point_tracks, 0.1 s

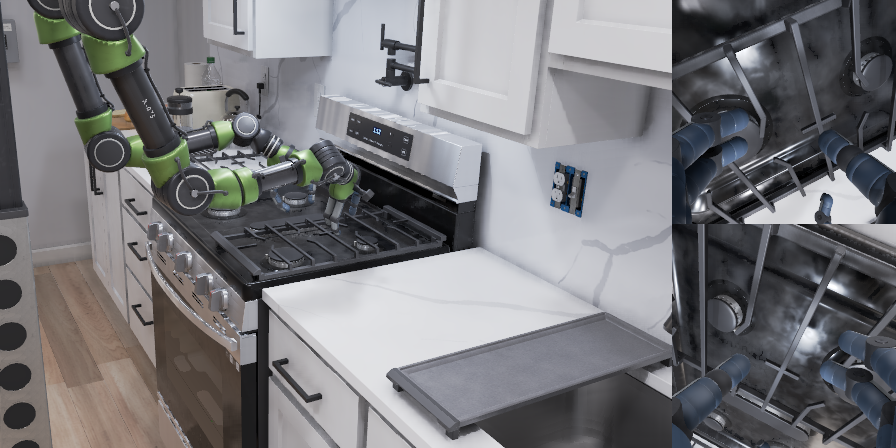R 22 -15 1878, 2 73 68, -58 56 -59, 57, tips 0 -34 145, 12 48 146, -12 34 147. L -99 -57 1981, 32 93 18, 95 -32 -2, 51, tips 0 34 146, 12 -34 146, -12 -34 147. Base. Camera 725, 3 -94 -34
0: (343.5, 179.7, 1.797)
1: (352.6, 208.3, 1.901)
2: (334.9, 225.6, 1.855)
3: (0.000, -0.034, 0.145)
4: (0.012, 0.048, 0.146)
5: (-0.012, 0.034, 0.147)
10: (282.3, 158.1, 1.959)
11: (310.2, 196.9, 1.980)
12: (284.5, 205.6, 1.981)
13: (0.000, 0.034, 0.146)
14: (0.012, -0.034, 0.146)
15: (-0.012, -0.034, 0.147)
base: (0.000, 0.000, 0.000)

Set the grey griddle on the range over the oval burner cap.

0: (318.7, 187.8, 1.741)
1: (325.3, 208.9, 1.856)
2: (315.8, 229.9, 1.817)
3: (0.000, -0.030, 0.145)
4: (0.012, 0.037, 0.146)
5: (-0.012, 0.029, 0.147)
10: (256.9, 159.3, 1.957)
11: (288.8, 194.8, 1.958)
12: (268.8, 205.3, 1.976)
13: (0.000, 0.029, 0.146)
14: (0.012, -0.029, 0.146)
15: (-0.012, -0.029, 0.147)
